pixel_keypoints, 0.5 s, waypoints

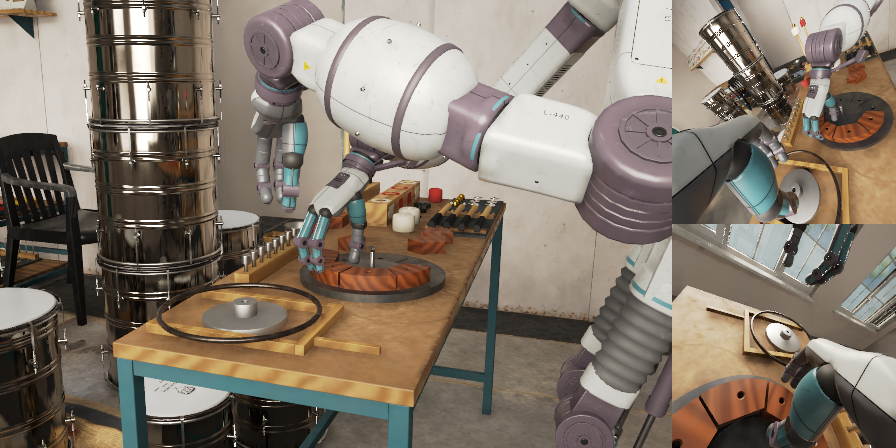R 0 64 1221, -1 98 22, -78 13 -61, 68, tips 21 14 153, 30 102 154, 6 102 154. L -81 -43 987, 0 97 22, 33 21 -92, 50, tips 21 -23 153, 29 -93 154, 6 -93 154. Camera 390, 1 -98 -22

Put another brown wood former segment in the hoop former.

R520418533534503538504517526t500500500i500500500m499500500 L445335500453462498440449502t500500500i500501500m500500500
